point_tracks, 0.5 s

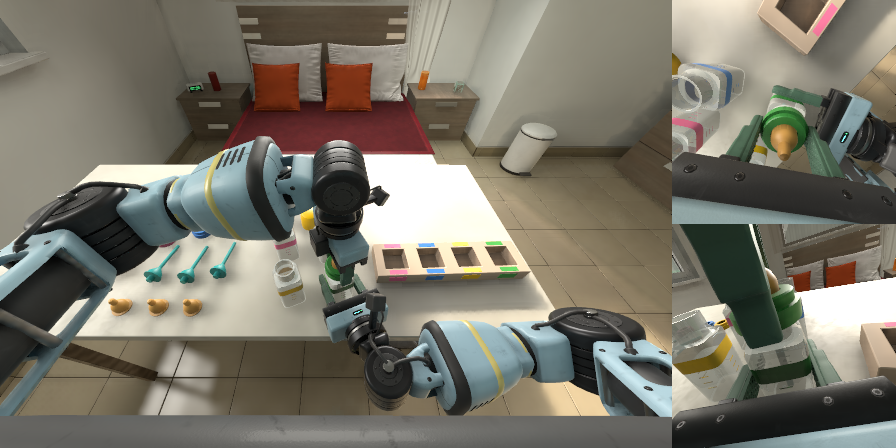R 1 114 510, -37 -57 73, 93 -27 25, 51. L 5 80 452, 0 66 75, 41 69 -60, 54. Base. Head 0 49. Camera 511, 0 -66 -75
0: (360.1, 325.0, 0.422)
1: (319.8, 281.1, 0.501)
2: (350.5, 270.3, 0.519)
10: (338.1, 223.6, 0.362)
11: (346.0, 280.9, 0.430)
12: (329.9, 250.3, 0.474)
base: (0.000, 0.000, 0.000)
head: (0.001, 0.848)

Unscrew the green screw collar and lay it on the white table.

0: (359.8, 325.5, 0.421)
1: (322.1, 280.5, 0.502)
2: (348.0, 271.3, 0.517)
10: (338.4, 222.8, 0.362)
11: (354.1, 268.0, 0.447)
12: (321.7, 260.5, 0.458)
